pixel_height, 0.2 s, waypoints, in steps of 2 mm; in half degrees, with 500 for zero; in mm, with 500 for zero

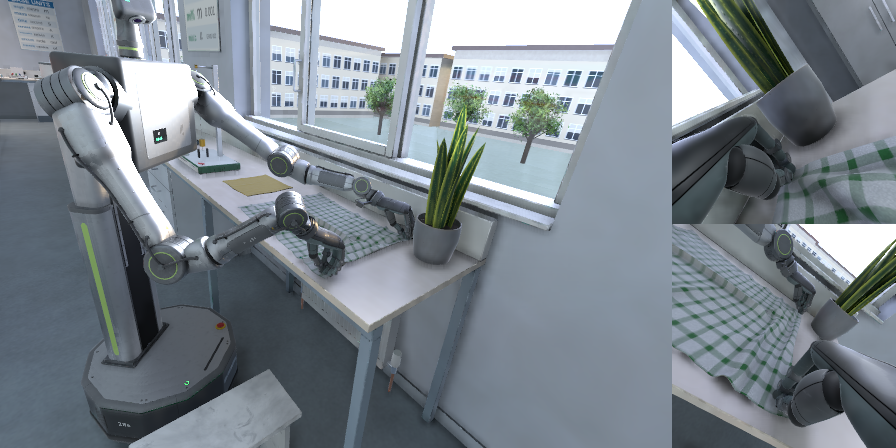R 3 512 816, 4 100 3, 79 -5 61, 0, tips 17 53 146, 25 61 150, 6 60 148, -15 61 145, -34 63 131. L 307 513 1092, 41 89 -19, -81 45 38, 0, tips 19 -57 146, 27 -64 150, 6 -58 148, -15 -57 145, -33 -60 130. Camera 1380, 4 41 91, 100 -9 0

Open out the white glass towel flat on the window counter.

R322264439500500500536t500472502i500521500m499526502r500523500l500523500 L404235432500500500500t504468482i496522490m500510495r500500500l500500500
